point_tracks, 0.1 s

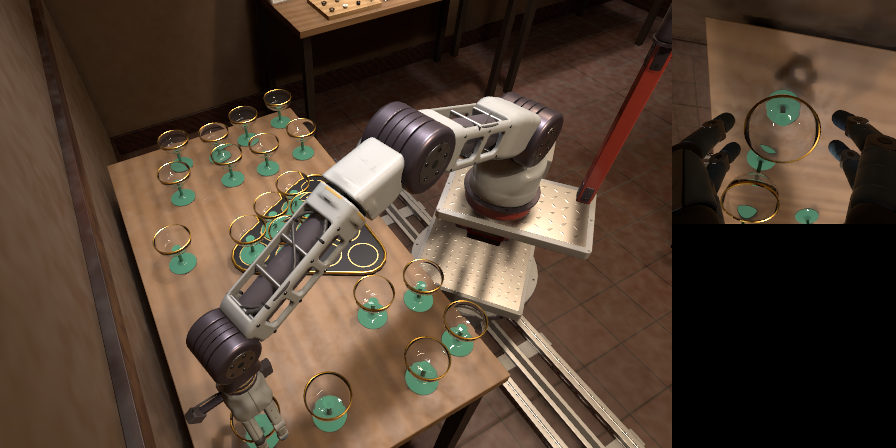R -144 329 809, 2 66 75, -62 -58 53, 103, tips 19 -60 147, 18 59 147, -18 59 147, -18 -59 147. Base. Camera 927, -2 -67 -75
0: (240.6, 383.7, 0.719)
1: (272.2, 440.4, 0.776)
2: (234.8, 384.4, 0.842)
3: (0.019, -0.060, 0.147)
4: (0.018, 0.059, 0.147)
5: (-0.018, 0.059, 0.147)
6: (-0.018, -0.059, 0.147)
base: (0.000, 0.000, 0.000)

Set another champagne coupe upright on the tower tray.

0: (242.0, 386.7, 0.728)
1: (273.2, 442.7, 0.785)
2: (235.9, 387.0, 0.851)
5: (-0.018, 0.060, 0.147)
